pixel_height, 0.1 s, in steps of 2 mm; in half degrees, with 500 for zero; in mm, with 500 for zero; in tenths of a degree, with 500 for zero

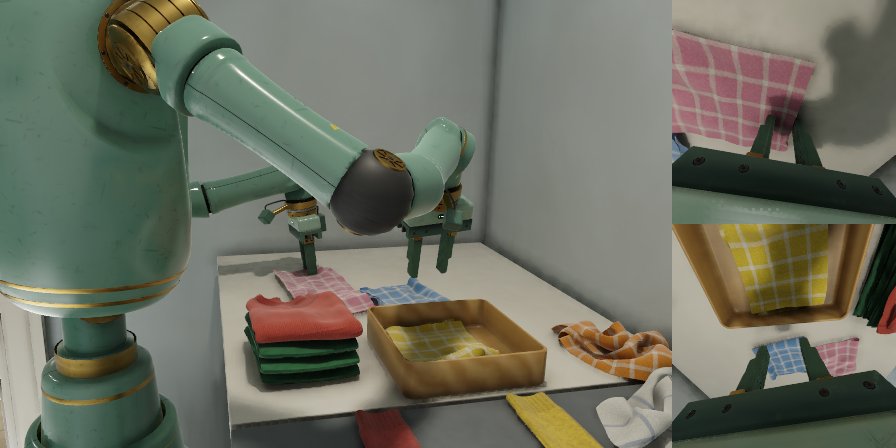R 153 306 961, -4 97 25, -94 5 -34, 43. L -54 408 1272, 13 99 -2, -29 5 95, 26. Base. Camera 1222, 0 24 97, 100 -1 0

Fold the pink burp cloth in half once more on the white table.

R427266458 L310268406499500499495 B500500500
